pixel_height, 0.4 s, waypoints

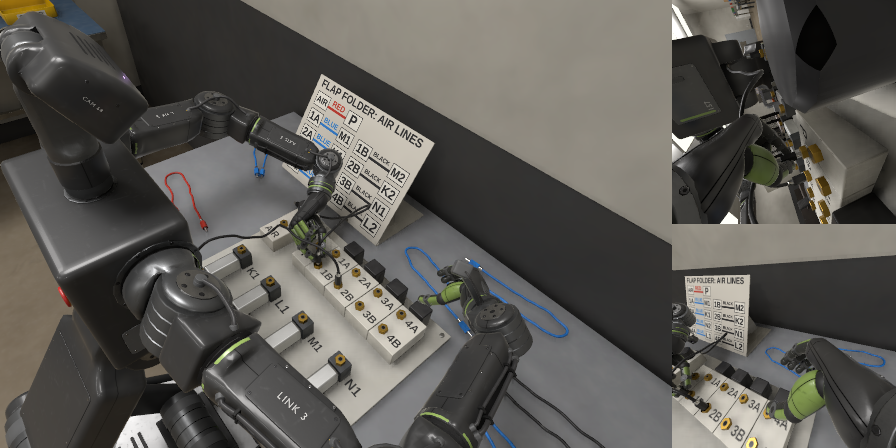R 230 668 497, -52 73 44, 64 -1 76, 60, tips 15 10 125, 21 84 125, 4 85 125, -12 85 122, -28 87 110. L -2 748 637, 41 47 -78, 89 -3 45, 1, tips 15 -36 124, 16 -57 125, 7 -45 63, -10 -43 56, -22 -42 51. Base. Camera 826, 4 71 70, 100 -6 0

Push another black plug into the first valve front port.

R434286158500500500501t500500500i500500500m500500500r500500500 L316254075502500501499t504469485i507531483m500500500r500500500l500500500 B500500500
